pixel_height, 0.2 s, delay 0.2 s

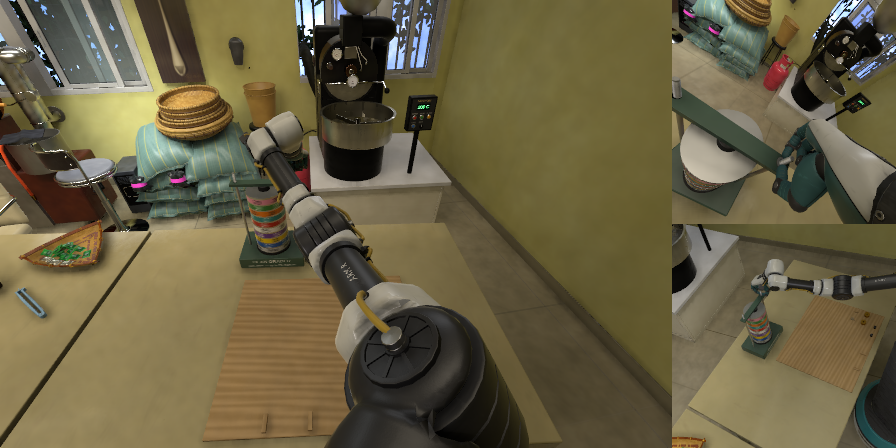R -138 443 763, 0 100 0, -4 0 100, 3, tips 18 33 107, 18 57 109, 6 45 63, -10 42 56, -22 42 51. Base. Head -62 38. Camera 748, 0 63 78, 100 0 0

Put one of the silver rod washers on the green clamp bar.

R290178310500500500508t500493499i499509500m500500501r500500501l501499500 B500500500 E501500
